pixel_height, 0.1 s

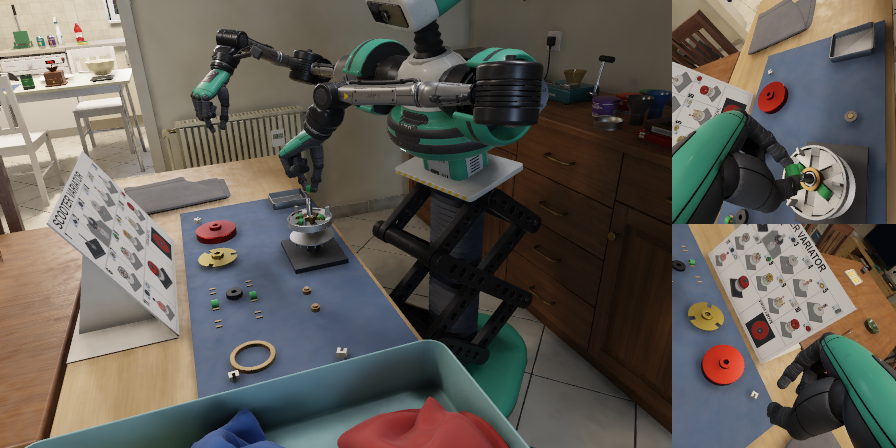R -321 310 1281, 0 100 0, -60 0 -80, 7, tips 15 31 124, 15 63 125, 6 43 74, -10 40 66, -21 39 59. L -84 392 1038, 4 100 -4, 82 -5 -57, 2, tips 16 -34 124, 17 -57 126, 7 -45 63, -10 -43 56, -22 -42 51. Base. Camera 572, -3 43 90, 100 6 0

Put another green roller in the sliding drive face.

R216125262500500500499t500500500i500499500m500500500r500500499l499500499 L313191159500507499498t501490497i501509497m500500500r500500500l500500500 B500500500
